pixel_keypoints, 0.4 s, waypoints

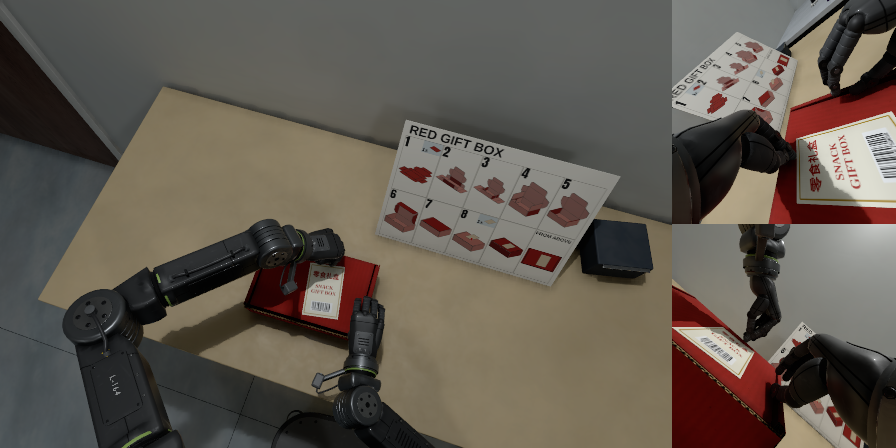R 50 175 942, 9 -32 94, 10 -94 -33, 12, tips 13 28 104, 18 53 105, 3 53 105, -10 54 102, -23 55 92. L -10 80 981, 8 36 93, -95 31 -4, 0, tips 11 -43 101, 18 -38 104, 3 -42 105, -11 -42 102, -24 -44 92. Base. Camera 1027, 0 -39 -92

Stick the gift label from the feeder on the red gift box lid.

R521674503521644507525607498t497473502i500499500m500500500r500499500l499500500 L489525493488556494500550494t506477484i498515492m502509495r500500500l500500500 B500500500
